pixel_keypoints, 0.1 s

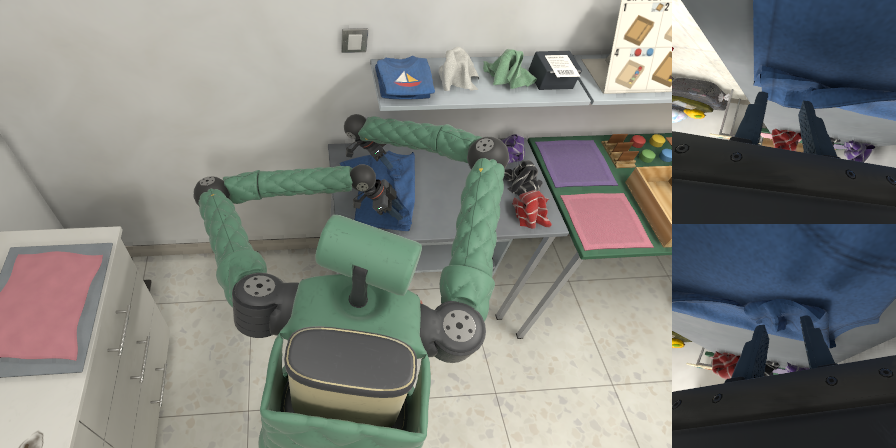R 194 -231 1873, 59 54 60, -29 -55 78, 36. L 220 -42 1727, 64 52 56, 10 -79 61, 36. Base. Camera 2120, 3 -61 -79

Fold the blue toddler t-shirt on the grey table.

R531376494 L538447494559468495558486494 B500500500
